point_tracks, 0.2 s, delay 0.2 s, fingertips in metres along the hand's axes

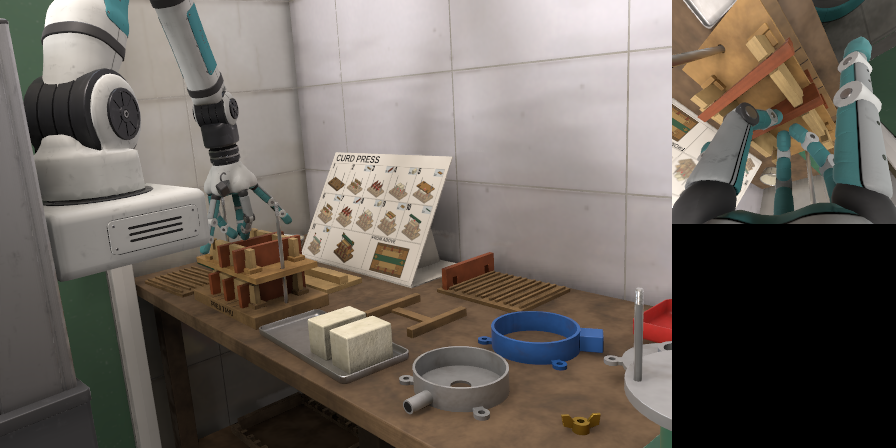R -198 17 1249, 14 94 30, -62 -15 77, 15, tips 0 -17 146, 97 -32 142, 8 12 145, -9 12 145, -98 -32 141. Base. Camera 423, -9 -97 -21
0: (227.9, 175.1, 1.213)
1: (243.4, 232.5, 1.236)
2: (235.0, 229.8, 1.263)
3 thumb: (0.000, -0.017, 0.146)
4 index: (0.097, -0.032, 0.142)
5 middle: (0.008, 0.012, 0.145)
6 ring: (-0.009, 0.012, 0.145)
7 little: (-0.098, -0.032, 0.141)
base: (0.000, 0.000, 0.000)

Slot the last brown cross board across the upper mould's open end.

0: (253.7, 150.0, 1.201)
1: (268.5, 208.9, 1.220)
2: (258.7, 206.6, 1.249)
3 thumb: (0.000, -0.018, 0.147)
4 index: (0.108, -0.036, 0.134)
5 middle: (0.010, 0.013, 0.146)
6 ring: (-0.010, 0.014, 0.146)
7 little: (-0.110, -0.035, 0.132)
